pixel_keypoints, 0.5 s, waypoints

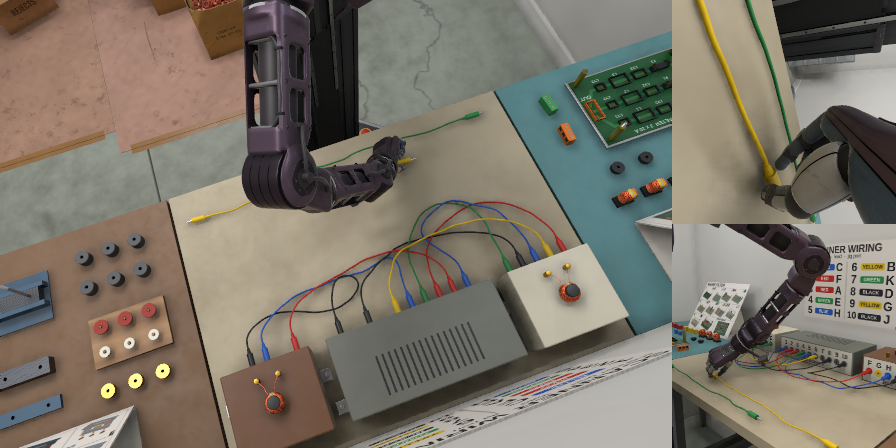R 143 -142 1065, 63 11 77, -27 -89 35, 7, tips 13 25 104, 13 54 105, 5 37 62, -8 34 56, -18 33 50. Base. Camera 965, -5 -36 -93

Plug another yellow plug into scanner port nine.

R531388504562412505560401502t500499500i500500500m500500500r500500500l500501499 B500500500
